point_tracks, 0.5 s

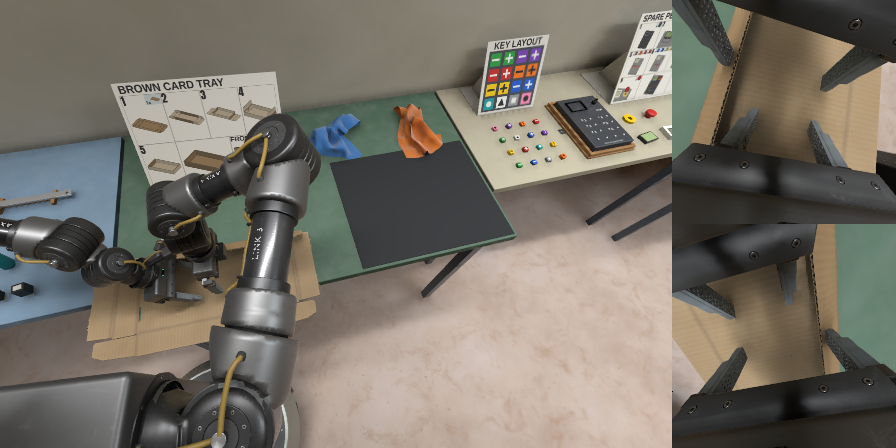R -307 114 816, -5 46 89, -21 -87 44, 109. L -364 154 820, 50 31 81, 22 86 -46, 69. Base. Camera 1606, 4 -48 -88
0: (200.8, 249.1, 0.710)
1: (217.2, 291.3, 0.787)
2: (215.0, 244.5, 0.845)
10: (149.6, 274.2, 0.723)
11: (195.1, 299.0, 0.799)
12: (194.6, 266.5, 0.840)
base: (0.000, 0.000, 0.000)

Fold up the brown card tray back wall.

0: (203.8, 256.6, 0.723)
1: (219.5, 297.9, 0.799)
2: (217.5, 252.3, 0.858)
10: (150.9, 273.8, 0.730)
11: (195.6, 298.5, 0.807)
12: (194.8, 266.2, 0.848)
